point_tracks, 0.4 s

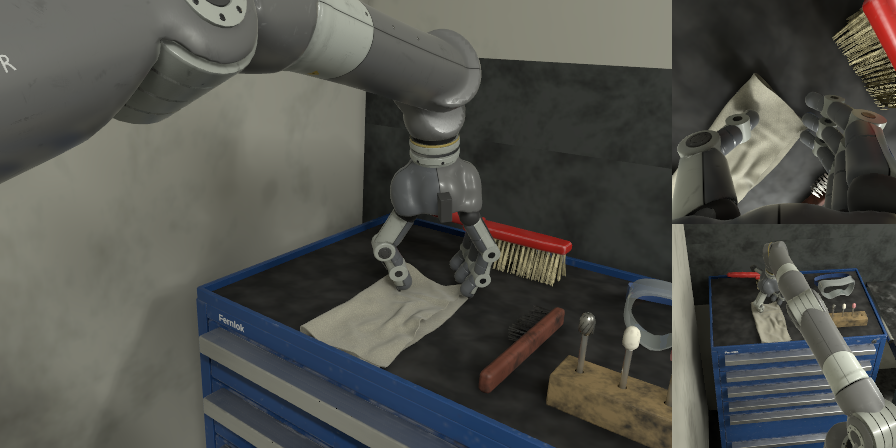R 138 67 835, 10 85 52, 99 -12 1, 59, tips 0 -46 175, 30 36 179, 0 36 178, -30 36 178. Camera 1321, 1 -95 -32
0: (434.2, 195.3, 0.773)
1: (406.8, 274.9, 0.835)
2: (463.6, 268.1, 0.836)
3: (0.000, -0.046, 0.175)
4: (0.030, 0.036, 0.179)
5: (0.000, 0.036, 0.178)
6: (-0.030, 0.036, 0.178)

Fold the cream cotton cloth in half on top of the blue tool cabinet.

0: (440.9, 197.8, 0.775)
1: (403.2, 277.4, 0.837)
2: (475.0, 270.5, 0.839)
3: (0.000, -0.059, 0.175)
4: (0.030, 0.044, 0.179)
5: (0.000, 0.044, 0.178)
6: (-0.030, 0.044, 0.178)
